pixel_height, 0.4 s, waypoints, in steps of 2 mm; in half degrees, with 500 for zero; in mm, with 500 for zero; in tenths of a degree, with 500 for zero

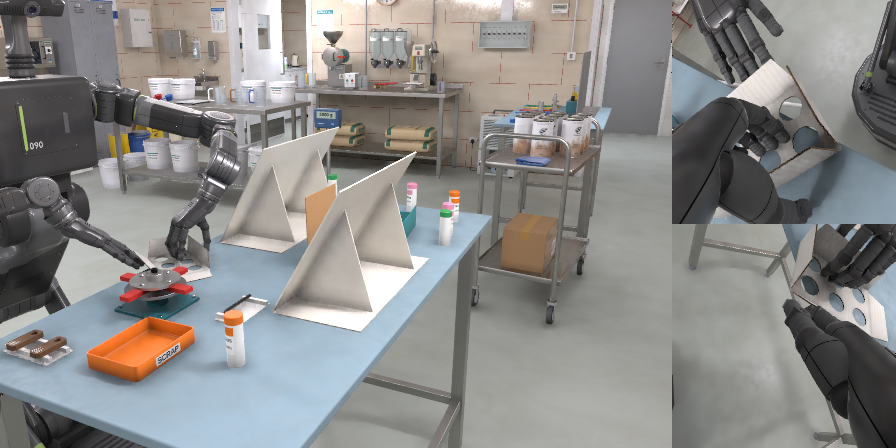R -576 520 1301, -8 100 -3, 93 9 35, 29, tips 55 104 74, 27 142 99, 4 153 102, -17 142 101, -40 124 84. L -365 501 1391, 5 100 3, 84 -6 54, 60, tips 15 -9 125, 21 -84 125, 5 -84 125, -12 -84 122, -28 -87 110. Base. Camera 1380, 0 30 95, 100 1 0

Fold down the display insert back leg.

R100261440500500500502t500500501i500502498m501499500r500503496l500500500 L191251436502500498504t500500500i500494500m499498500r500499500l500500500 B500500500
